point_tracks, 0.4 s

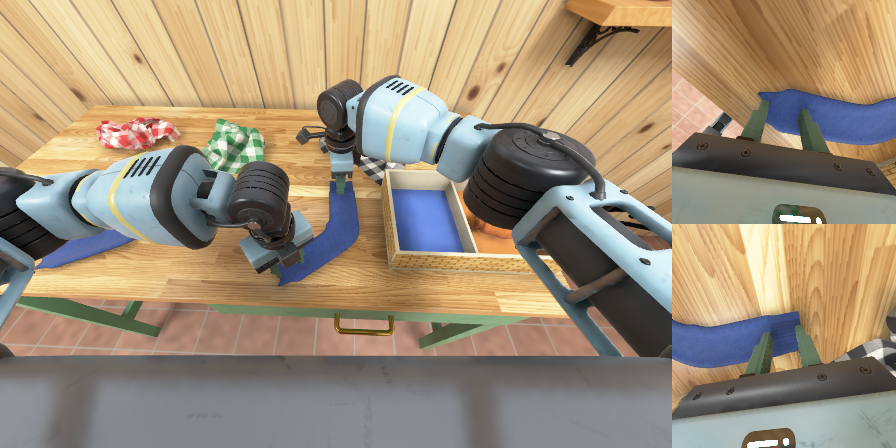R 11 -105 592, 0 57 82, -5 -82 57, 32. L -98 84 464, 0 57 82, 80 -49 34, 42. Base. Head 0 55. Camera 1247, 0 -57 -82
0: (339.8, 144.5, 0.493)
1: (339.7, 190.7, 0.577)
2: (338.6, 176.5, 0.607)
10: (274.8, 232.6, 0.365)
11: (300.4, 255.5, 0.474)
12: (274.3, 272.1, 0.453)
base: (0.000, 0.000, 0.000)
head: (0.001, 0.960)

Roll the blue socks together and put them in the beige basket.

0: (340.2, 148.7, 0.501)
1: (340.1, 193.7, 0.585)
2: (339.0, 179.5, 0.615)
10: (276.0, 234.7, 0.371)
11: (301.0, 256.8, 0.480)
12: (275.3, 273.2, 0.459)
